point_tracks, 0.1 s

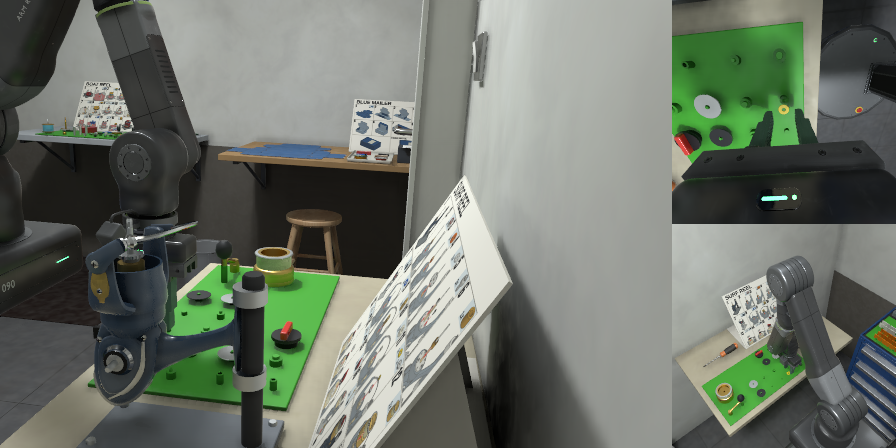R -253 132 785, -5 97 25, -99 -8 12, 31. Base. Camera 373, 5 -97 -25
0: (150.2, 234.9, 0.755)
1: (170.4, 319.7, 0.781)
2: (135.9, 316.0, 0.788)
base: (0.000, 0.000, 0.000)

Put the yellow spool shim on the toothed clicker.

0: (149.3, 236.4, 0.755)
1: (169.6, 321.1, 0.782)
2: (135.1, 317.3, 0.788)
